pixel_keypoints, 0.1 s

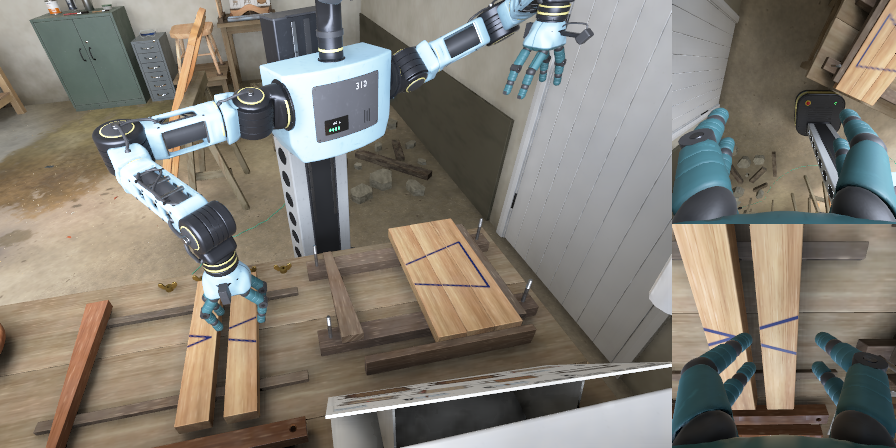R -190 177 728, 7 78 62, 98 -17 10, 65, tips 19 -41 131, 19 40 131, -19 40 131, -19 -41 131. L 458 -324 855, 6 78 62, -84 38 -40, 112, tips 19 66 131, 19 -66 131, -19 -66 131, -19 66 131. Base. Camera 676, -6 -78 -62

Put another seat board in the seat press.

R385570499380639499420629498t500500500i500500500m500500500r500500500 L710205500676300500712281500 B500500500
